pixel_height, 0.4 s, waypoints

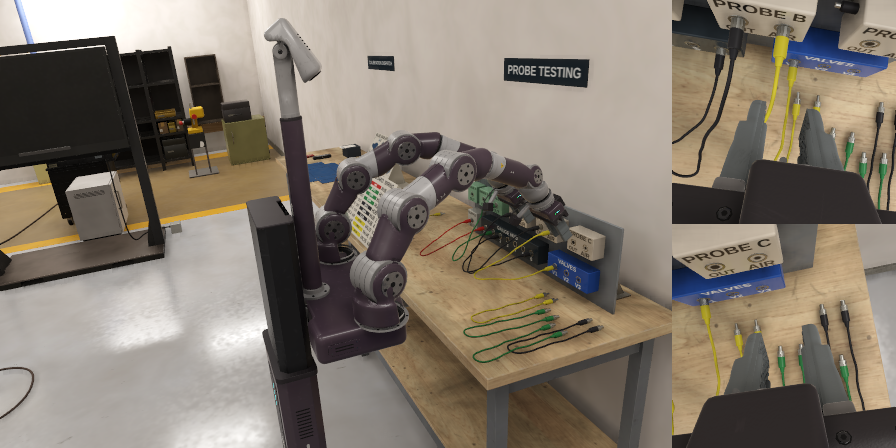R 585 588 1306, 52 84 15, 28 0 -96, 28. L 537 589 1461, 52 84 15, 27 0 -96, 28. Base. Camera 867, -4 35 93, 99 10 0

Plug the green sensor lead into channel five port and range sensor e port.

R544279138499506500500 L517219269500487500500 B500499500
